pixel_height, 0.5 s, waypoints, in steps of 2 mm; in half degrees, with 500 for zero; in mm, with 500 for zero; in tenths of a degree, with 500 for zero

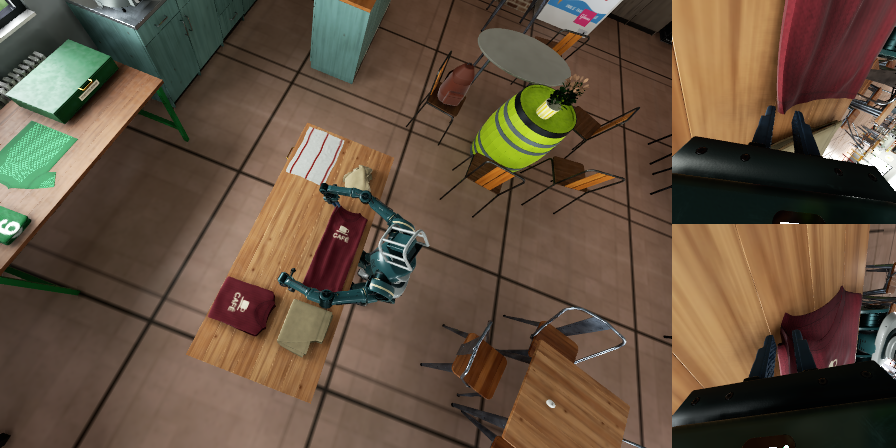R 296 1913 866, 56 80 -23, 75 -61 -27, 24. L 55 1911 236, 56 80 -22, 75 -60 -27, 25. Base. Camera 2724, 14 93 35, 99 -15 0

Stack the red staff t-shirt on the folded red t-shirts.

R337201407502500504505 L299292408501500504507
